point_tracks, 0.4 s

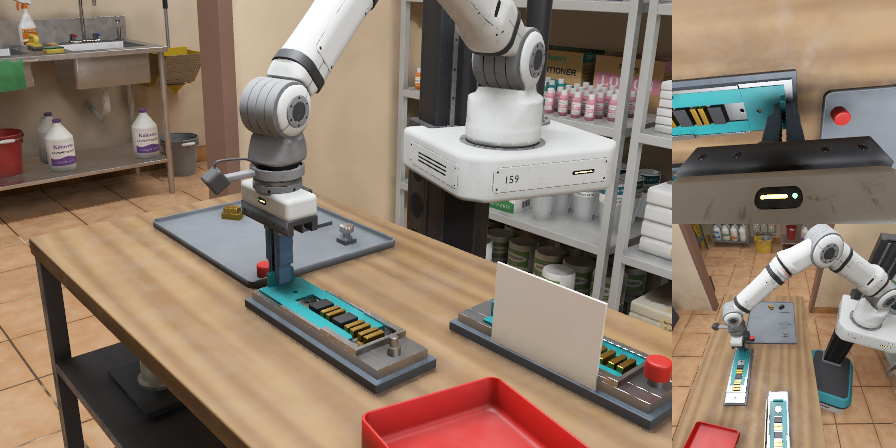R -75 65 969, 0 94 35, -61 -28 74, 5. Base. Camera 1316, 0 -94 -34
0: (276.7, 186.4, 0.927)
1: (284.2, 274.8, 0.959)
2: (273.8, 268.7, 0.978)
base: (0.000, 0.000, 0.000)

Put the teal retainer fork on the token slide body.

0: (288.0, 191.3, 0.909)
1: (294.0, 280.7, 0.943)
2: (285.3, 275.6, 0.958)
base: (0.000, 0.000, -0.001)
